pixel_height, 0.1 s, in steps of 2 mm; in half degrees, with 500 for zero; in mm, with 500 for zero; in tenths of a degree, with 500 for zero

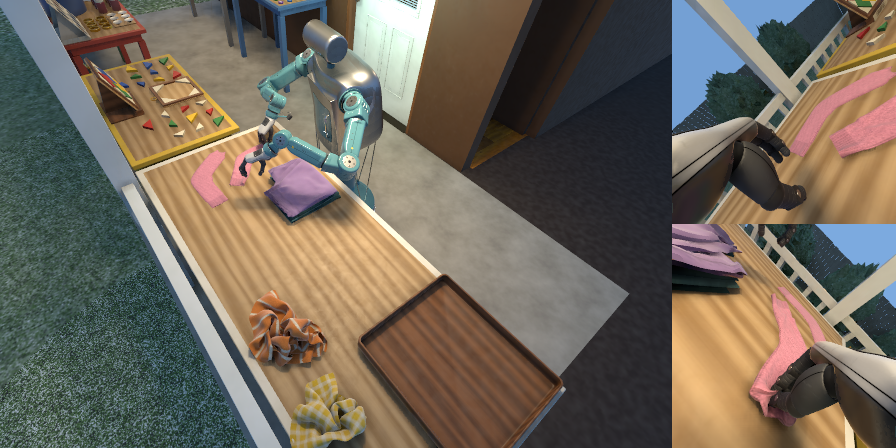R -315 1147 1482, 0 100 0, -70 0 -71, 0, tips 15 38 125, 22 50 126, 7 50 125. L -321 1039 1134, -19 98 -4, 95 20 24, 46, tips 15 -16 124, 21 -77 125, 4 -77 125. Base. Camera 1970, 3 77 64, 100 -4 0

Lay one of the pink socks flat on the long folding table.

R266142412t503529486i497482491m498492495 L252172466500500500501t500500500i500500500m500499500 B500500500
